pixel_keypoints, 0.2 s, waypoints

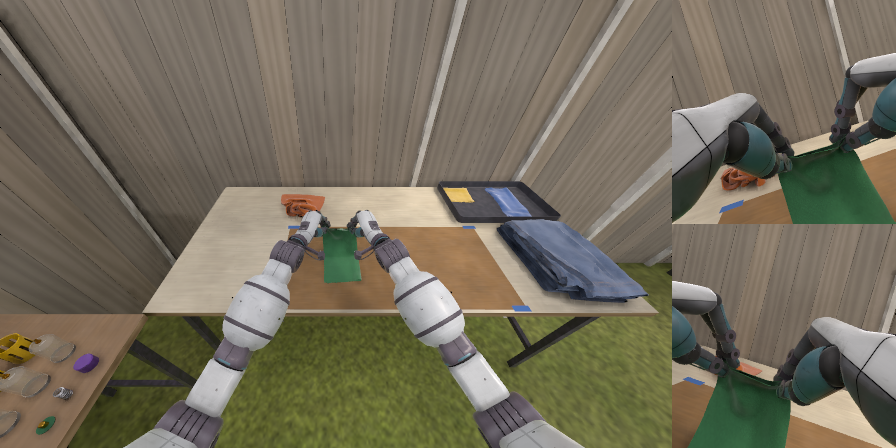R 63 11 894, -39 14 91, 0 -99 15, 0, tips 17 48 154, 30 62 155, 6 66 154. L -43 13 895, 39 13 91, 0 99 -15, 0, tips 19 -52 154, 30 -66 156, 6 -65 155. Base. Head 0 42. Camera 1550, 0 -74 -67

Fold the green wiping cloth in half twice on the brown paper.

R532511490516519492516512492t505517495i500490496m500495498 L475512488489520489489513489t503487496i499512496m500505498 B500500500 E500500
